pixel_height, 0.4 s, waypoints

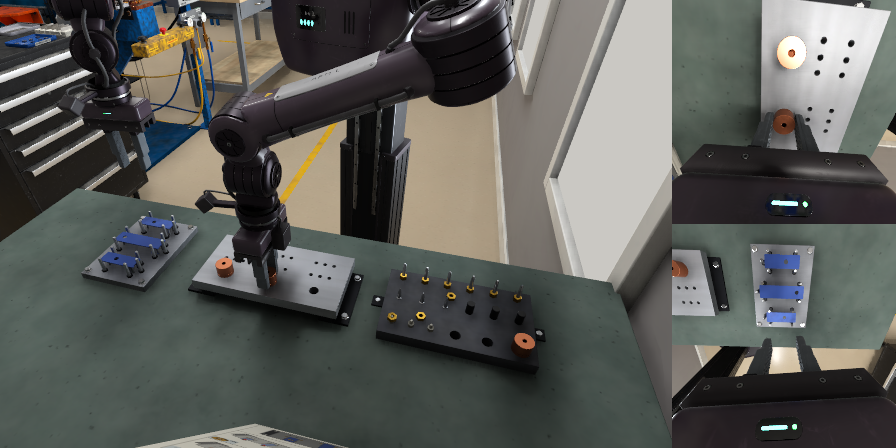R -390 388 697, 0 100 0, -99 0 16, 34. L -122 514 516, 0 100 0, 27 0 96, 29. Base. Camera 571, 0 61 79, 100 0 0

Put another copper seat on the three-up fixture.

R134160183500500500500 L267272059500500499515 B500500500
